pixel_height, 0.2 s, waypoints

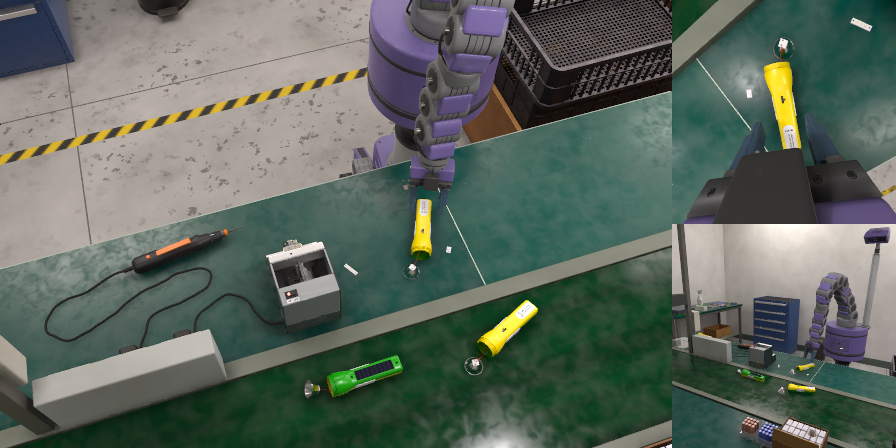R 195 1298 863, -4 95 -30, -99 0 13, 58. Base. Camera 1385, -1 85 53, 100 1 0

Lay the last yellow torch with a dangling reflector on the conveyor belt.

R424212061 B500500500
